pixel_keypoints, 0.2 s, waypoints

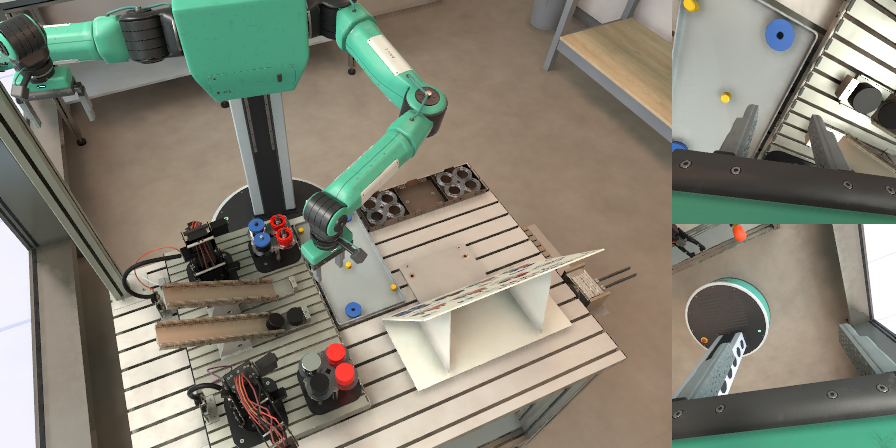R -633 -246 1173, 0 61 79, -98 17 -13, 110. L -18 106 1186, 1 61 79, -79 50 -37, 53. Base. Camera 1926, -1 -62 -78

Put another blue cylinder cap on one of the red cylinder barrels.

R205276501258335500200347500 L506547508494602507518578507 B500500500
